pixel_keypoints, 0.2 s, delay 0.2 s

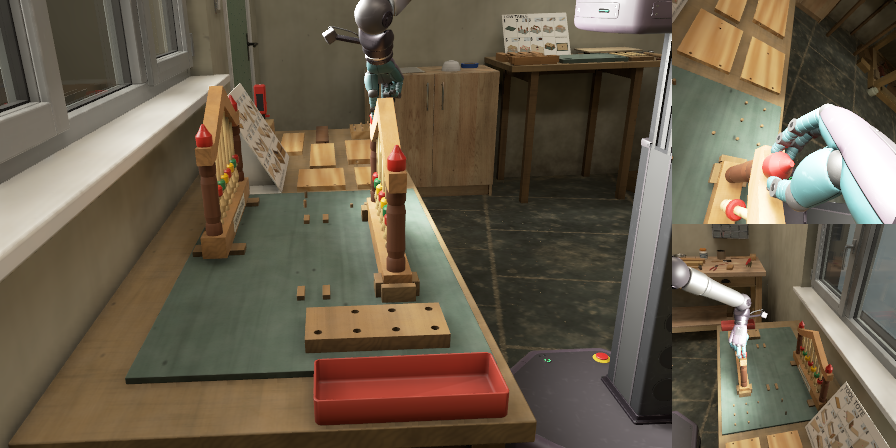R 94 -251 1353, 0 97 25, 29 -24 93, 22, tips 14 26 124, 25 63 126, 6 64 125, -10 42 56, -22 42 51. Base. Camera 510, -3 -94 -35

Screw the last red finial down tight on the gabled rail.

R545255492534336511546336487t504521494i498490497m500492497r499501499l500500500 B500500500
